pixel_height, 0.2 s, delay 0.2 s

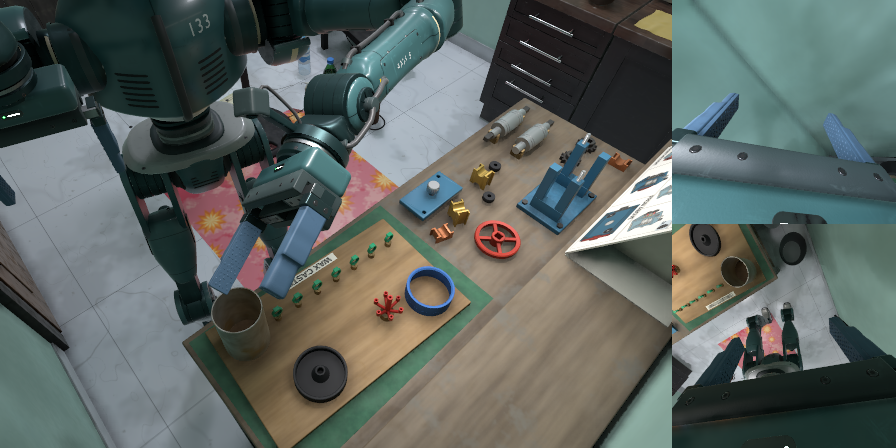R -313 388 362, 0 100 0, -90 0 -43, 110. L -76 352 204, -40 22 -89, -55 72 42, 110. Base. Camera 808, 0 80 60, 100 -1 0

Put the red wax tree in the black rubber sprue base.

R062175420 L308303351557483492500 B500500500
